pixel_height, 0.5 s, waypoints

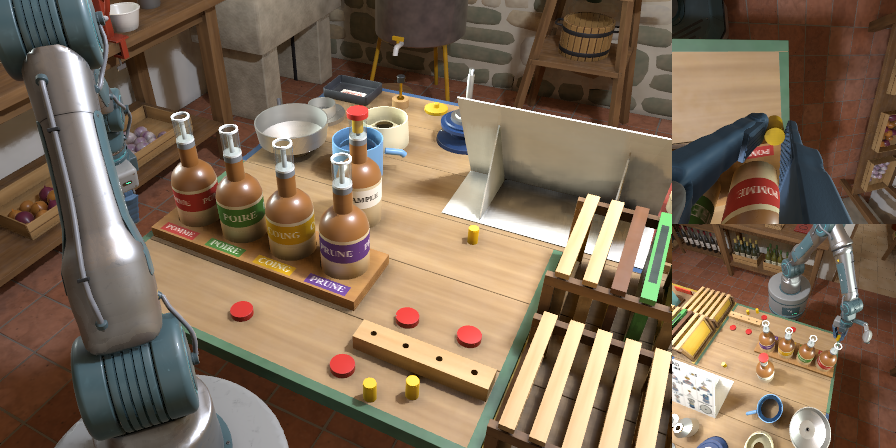R -457 712 982, -14 98 16, -65 -21 73, 21. Base. Camera 829, -3 61 79, 100 4 0

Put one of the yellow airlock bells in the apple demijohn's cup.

R116142262496500496494 B500500500
